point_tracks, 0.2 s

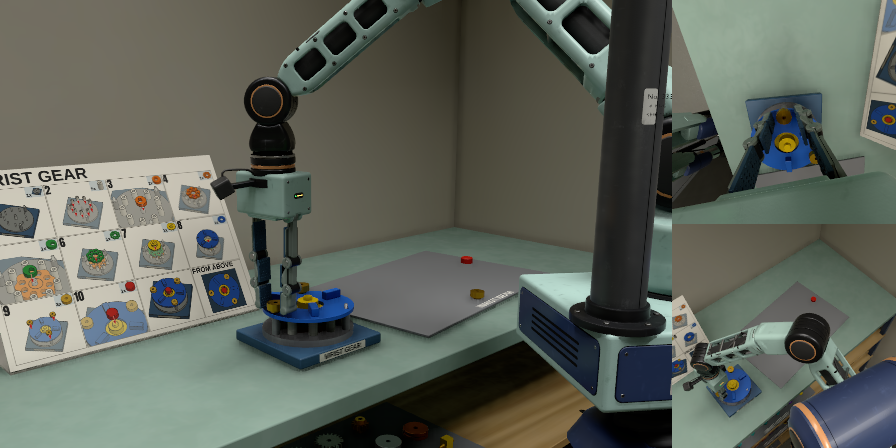R -88 104 1002, 0 98 19, -78 -12 61, 37. Base. Camera 386, 0 -98 -19
0: (273.1, 213.7, 0.979)
1: (289.1, 298.0, 0.985)
2: (260.7, 290.9, 1.020)
base: (0.000, 0.000, 0.000)

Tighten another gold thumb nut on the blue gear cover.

0: (273.0, 214.4, 0.979)
1: (293.5, 296.2, 0.996)
2: (256.1, 293.8, 1.009)
